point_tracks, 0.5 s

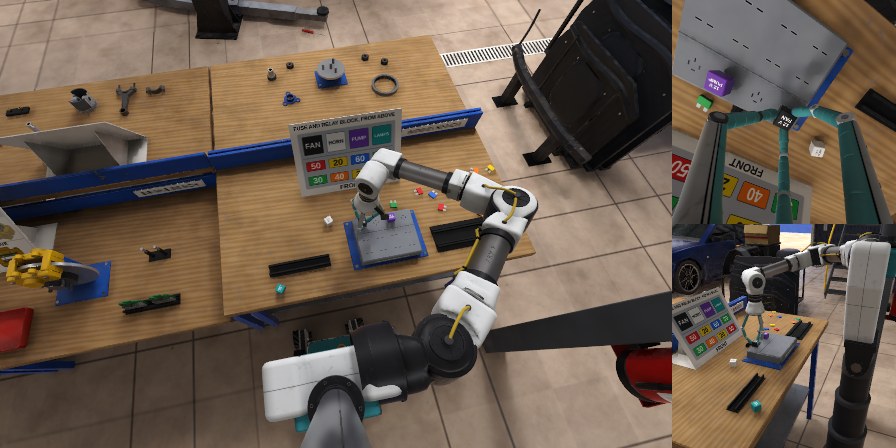R 100 -10 1151, 0 40 92, -98 17 -7, 26, tips 0 -17 197, 18 10 199, -18 10 199. Base. Camera 1134, 0 -41 -91
0: (364.9, 205.7, 1.041)
1: (368.0, 219.4, 1.153)
2: (356.0, 221.4, 1.149)
3: (0.000, -0.017, 0.197)
4: (0.018, 0.010, 0.199)
5: (-0.018, 0.010, 0.199)
base: (0.000, 0.000, 0.000)

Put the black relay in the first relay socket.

0: (364.6, 207.2, 1.050)
1: (365.7, 220.9, 1.162)
2: (357.7, 222.3, 1.159)
3: (0.000, -0.013, 0.196)
4: (0.001, 0.006, 0.194)
5: (-0.001, 0.006, 0.194)
